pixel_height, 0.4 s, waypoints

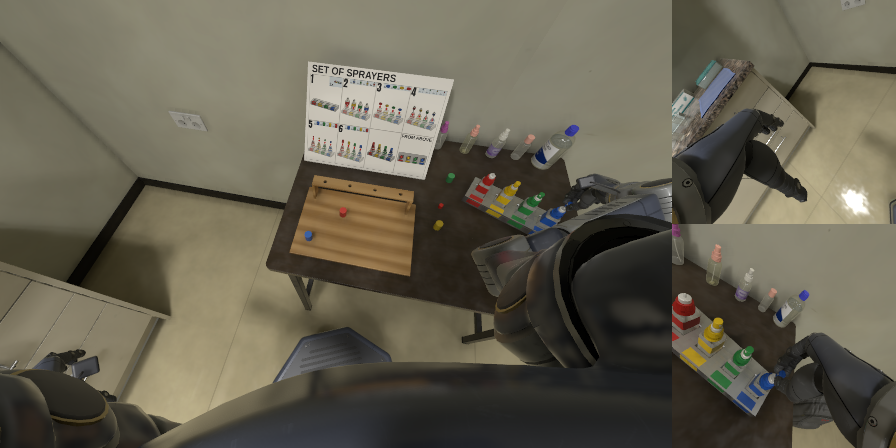R 620 609 386, 2 100 5, 41 -5 91, 4, tips 15 38 124, 24 55 126, 6 58 125, -10 43 56, -22 42 51. L -453 578 -13, 0 100 0, 79 0 -61, 96, tips 15 12 123, 21 -106 124, 4 -106 125, -13 -107 122, -28 -104 102. Base. Camera 743, 0 88 47, 100 0 0

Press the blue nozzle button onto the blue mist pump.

R569204132500500500496t501511496i498495498m499494497r500500500l500500500 L091377165 B500500500
